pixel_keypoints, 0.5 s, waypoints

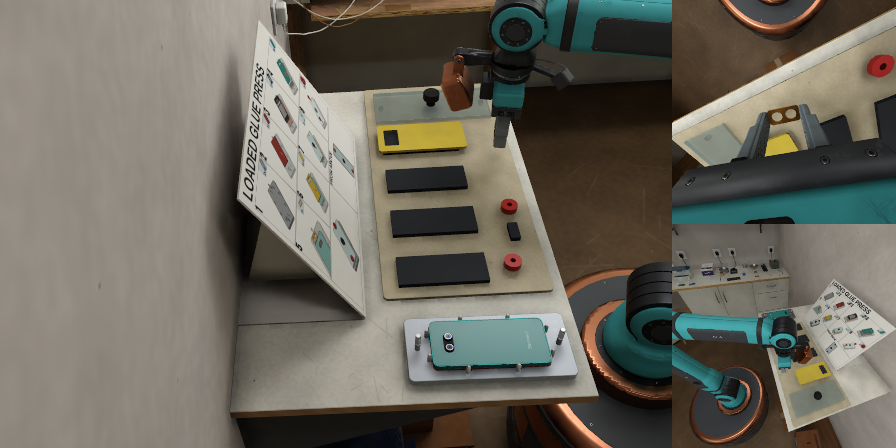R 292 -163 1194, 5 69 72, -20 72 -67, 40. Camera 832, -5 -69 -73

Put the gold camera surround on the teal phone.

R653383384643452394646488393
